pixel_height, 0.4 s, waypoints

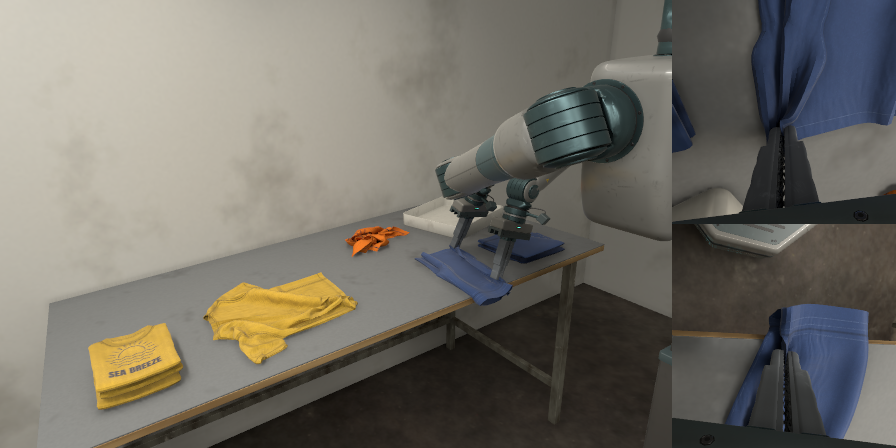R 422 640 1225, -30 94 -17, -83 -34 -45, 3. L 360 637 1466, -31 94 14, -86 -21 -47, 3. Base. Camera 665, -3 34 94, 100 8 0

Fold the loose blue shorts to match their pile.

R496274024500500501514 L455243027500500500511 B500500500
